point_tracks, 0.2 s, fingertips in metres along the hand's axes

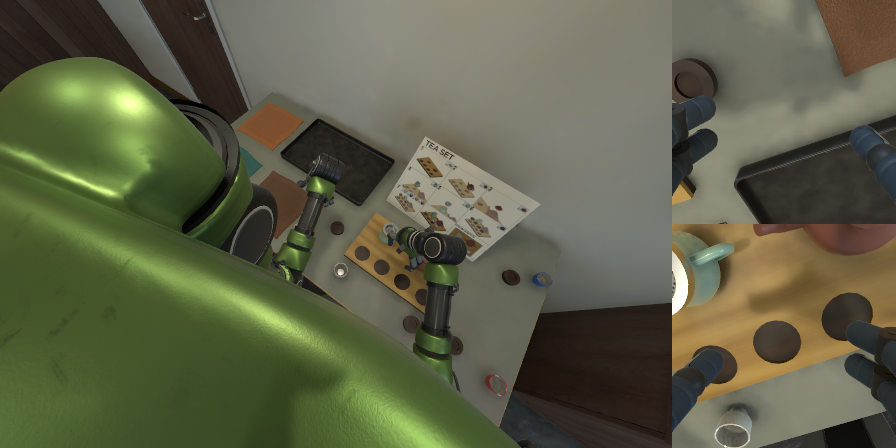R 217 101 780, 0 41 91, 59 73 -34, 79, tips 0 -48 146, 12 47 147, -12 47 146. L -53 -120 889, 0 42 91, -43 -82 38, 86, tips 0 52 146, 12 -51 147, -12 -51 147. Base. Head 37 65. Camera 892, 0 -42 -91
0: (409.7, 240.6, 0.671)
1: (389.6, 241.8, 0.797)
2: (409.6, 264.5, 0.764)
3 thumb: (0.000, -0.048, 0.146)
4 index: (0.012, 0.047, 0.147)
5 middle: (-0.012, 0.047, 0.146)
10: (319.1, 172.6, 0.780)
11: (315.6, 181.5, 0.909)
12: (326.9, 202.7, 0.869)
13 thumb: (0.000, 0.052, 0.146)
14 index: (0.012, -0.051, 0.147)
15 middle: (-0.012, -0.051, 0.147)
base: (0.000, 0.000, 0.000)
head: (0.651, 1.140)

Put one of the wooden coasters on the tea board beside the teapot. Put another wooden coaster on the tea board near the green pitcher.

0: (414.0, 255.8, 0.661)
1: (392.5, 255.0, 0.786)
2: (414.0, 277.7, 0.754)
3 thumb: (0.000, -0.049, 0.146)
4 index: (0.012, 0.048, 0.147)
10: (323.8, 180.6, 0.779)
11: (319.8, 188.5, 0.908)
12: (331.2, 209.8, 0.868)
13 thumb: (0.000, 0.052, 0.145)
14 index: (0.012, -0.050, 0.147)
15 middle: (-0.012, -0.050, 0.147)
